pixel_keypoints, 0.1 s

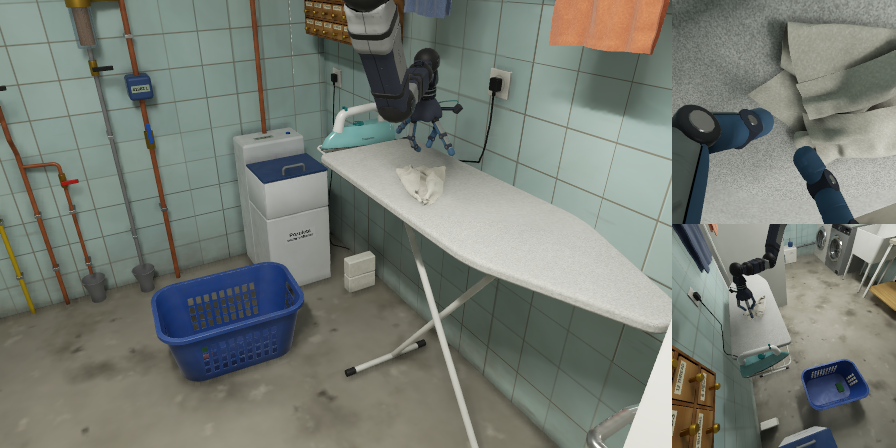R 267 -239 1504, 6 85 53, -82 34 -46, 26, tips 0 -21 147, 115 0 129, 0 21 146, -114 0 129. Base. Camera 1466, -2 -88 -47

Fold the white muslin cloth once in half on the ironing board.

R585336519589390517577396512i500500500m500500500r500500500 B500500500
